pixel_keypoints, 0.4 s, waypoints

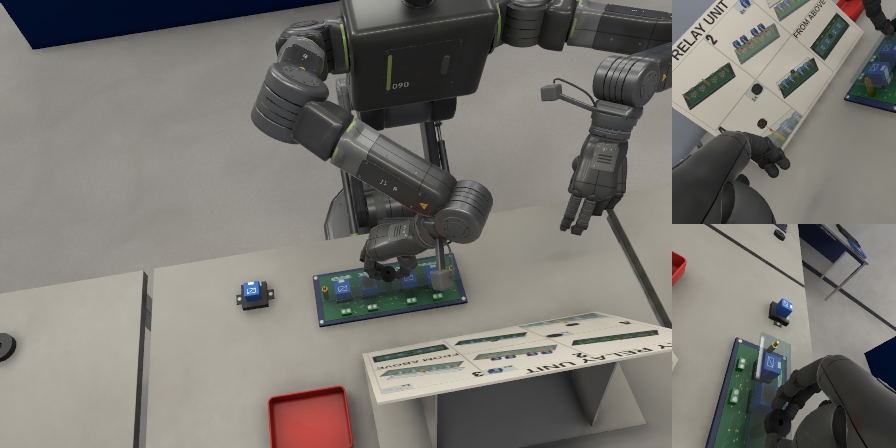R 94 85 945, 8 53 84, -98 -13 17, 20, tips 15 30 124, 24 65 125, 6 64 125, -10 40 63, -21 40 56. L 409 -30 931, 7 53 84, 29 -82 50, 67, tips 15 -6 124, 24 -88 125, 6 -88 125, -10 -40 66, -21 -39 60. Base. Camera 923, -8 -53 -84

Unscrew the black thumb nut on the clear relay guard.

R552519500557565507547577492t501513496i499490497m500493497r500500496l500501497 L756408500735445499731501501t500500500i500500500m500500500r500500500l500500500 B500500500
